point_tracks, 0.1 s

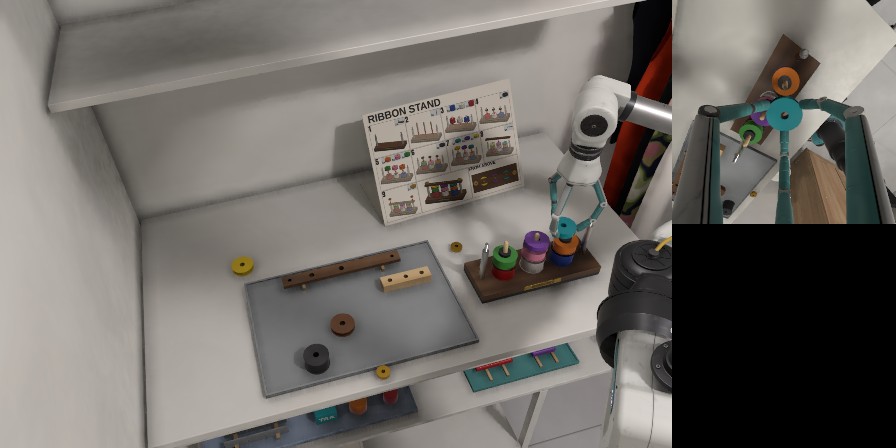R 505 2 1327, 6 71 70, 31 65 -69, 50, tips 0 -30 199, 27 16 199, -27 17 199. Base. Camera 1133, -7 -71 -70
0: (574.2, 183.0, 1.243)
1: (553.5, 213.9, 1.351)
2: (571.6, 234.5, 1.303)
3: (0.000, -0.030, 0.199)
4: (0.027, 0.016, 0.199)
5: (-0.027, 0.017, 0.199)
base: (0.000, 0.000, 0.000)

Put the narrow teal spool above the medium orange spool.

0: (577.6, 183.3, 1.245)
1: (558.7, 216.3, 1.348)
2: (572.9, 232.4, 1.310)
3: (0.000, -0.017, 0.196)
4: (0.008, 0.005, 0.194)
5: (-0.009, 0.006, 0.194)
